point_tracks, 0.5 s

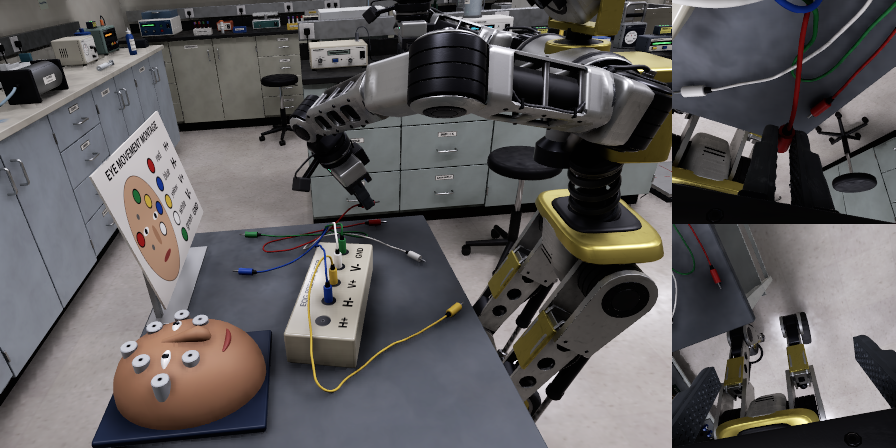R 157 -301 979, 5 88 47, 6 -48 88, 110. L 56 -47 900, 46 61 65, -41 -51 76, 11. Base. Camera 487, -5 -88 -48
0: (410.9, 18.9, 0.922)
1: (412.0, 87.5, 0.922)
2: (406.8, 74.7, 1.036)
10: (335.9, 155.5, 0.823)
11: (360.4, 195.3, 0.912)
12: (367.8, 202.9, 0.888)
base: (0.000, 0.000, 0.000)

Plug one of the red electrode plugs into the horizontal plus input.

0: (411.0, 18.9, 0.921)
1: (412.1, 87.5, 0.921)
2: (406.8, 74.7, 1.035)
10: (306.7, 135.9, 0.713)
11: (335.0, 173.7, 0.815)
12: (334.3, 183.2, 0.806)
